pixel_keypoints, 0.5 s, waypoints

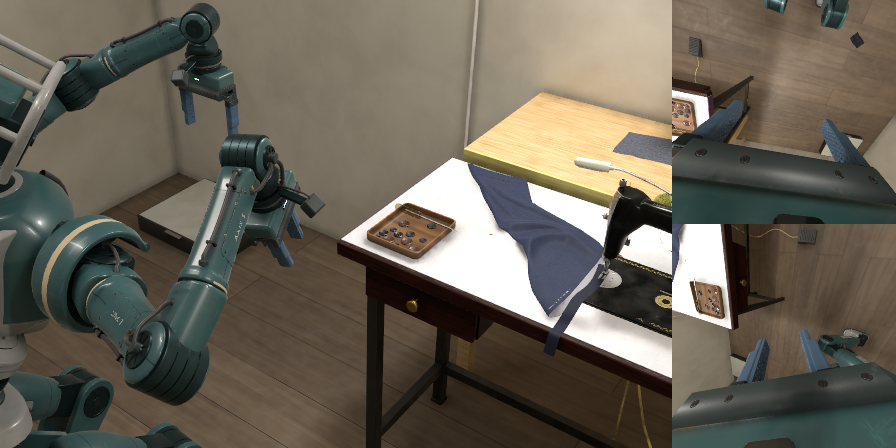R -72 34 1266, 24 61 76, -26 79 -55, 44. L -248 -196 1605, 1 84 54, -79 -32 52, 110. Camera 1045, -1 -84 -54

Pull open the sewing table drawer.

R469523578488552576503594576 L369267500
